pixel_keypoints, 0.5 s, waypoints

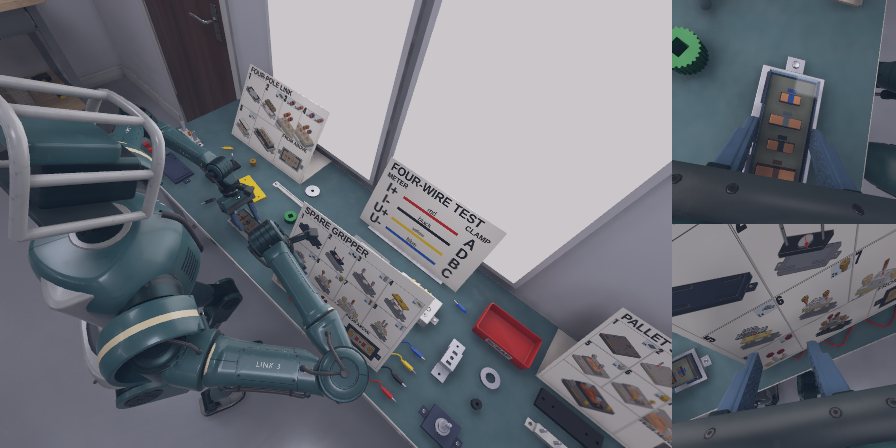R -105 109 852, 19 38 90, 57 71 -42, 50. L -302 -6 1096, 27 79 55, -67 56 -48, 56. Base. Camera 953, 9 -58 -81

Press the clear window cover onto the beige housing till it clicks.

R445538500 L397452500401507496423485504 B500500500
